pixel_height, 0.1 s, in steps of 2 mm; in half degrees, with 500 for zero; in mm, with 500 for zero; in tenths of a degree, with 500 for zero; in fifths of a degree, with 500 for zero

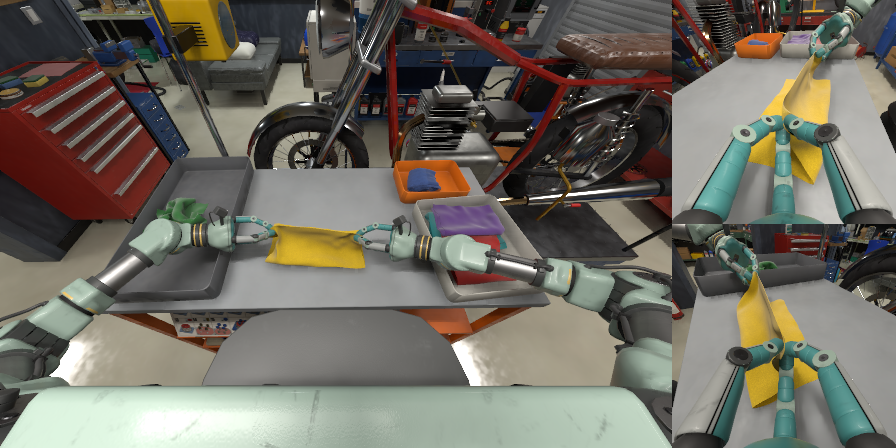R 68 515 355, -88 28 38, 48 45 75, 0, tips 0 -9 148, 3 5 147, -4 6 146. L -190 514 372, 92 28 28, 38 -45 -81, 0, tips 0 7 148, 5 -4 148, -5 -5 148. Base. Head 0 52. Camera 1486, 0 79 61, 100 0 0

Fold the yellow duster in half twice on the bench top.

R358232480485513498510t500518490i482487487m516487488 L270227480485487504513t500482489i480512485m520513485 E500500
